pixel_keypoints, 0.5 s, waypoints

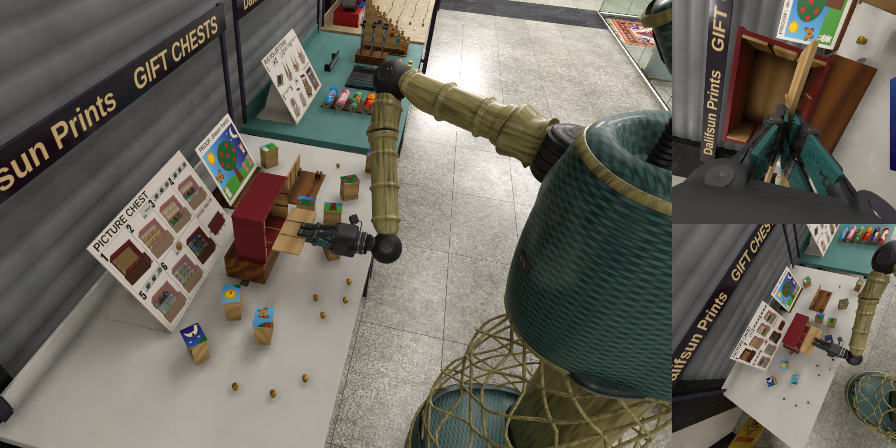R -86 23 1262, -97 -19 14, -5 75 66, 4. Base. Camera 987, 5 -75 -66

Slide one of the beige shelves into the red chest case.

R506520501465505503465511499 B500500500
